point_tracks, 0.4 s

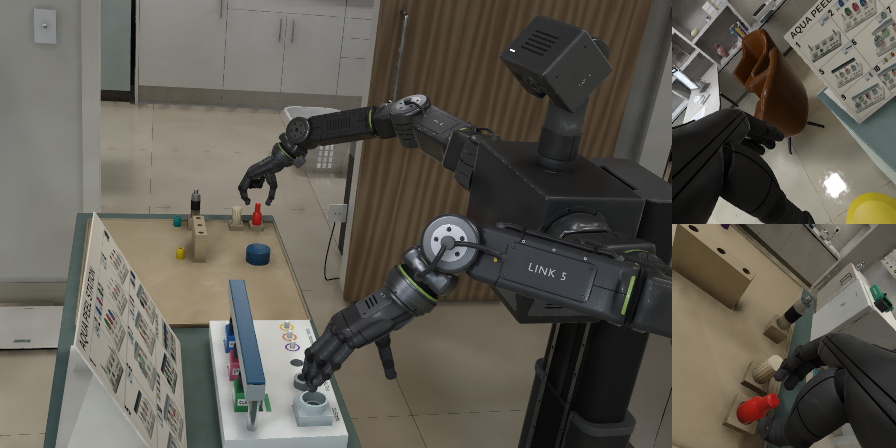R -189 -57 2015, -11 91 39, -99 -8 -8, 36, tips 13 15 104, 20 64 105, 5 64 105, -8 34 56, -18 33 50. L 18 177 986, -11 91 39, 97 1 24, 81, tips 13 10 103, 18 -89 104, 3 -90 105, -11 -90 102, -24 -88 86. Base. Camera 836, 11 -91 -39
0: (260.7, 152.7, 1.968)
1: (268.6, 200.5, 2.017)
2: (245.6, 198.6, 2.012)
3: (0.013, 0.015, 0.104)
4: (0.020, 0.064, 0.105)
5: (0.005, 0.064, 0.105)
6: (-0.008, 0.034, 0.056)
7: (-0.018, 0.033, 0.050)
10: (361.9, 282.8, 0.939)
11: (390.2, 370.8, 0.998)
12: (308.4, 373.6, 0.974)
13: (0.013, 0.010, 0.103)
14: (0.018, -0.089, 0.104)
15: (0.003, -0.090, 0.105)
16: (-0.011, -0.090, 0.102)
17: (-0.024, -0.088, 0.086)
base: (0.000, 0.000, 0.000)

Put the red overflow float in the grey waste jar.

0: (260.4, 154.8, 1.971)
1: (267.7, 202.4, 2.020)
2: (245.9, 200.5, 2.016)
3: (0.013, 0.017, 0.104)
4: (0.020, 0.062, 0.105)
5: (0.005, 0.062, 0.105)
10: (361.8, 282.9, 0.939)
11: (390.1, 370.8, 0.998)
12: (308.3, 373.6, 0.974)
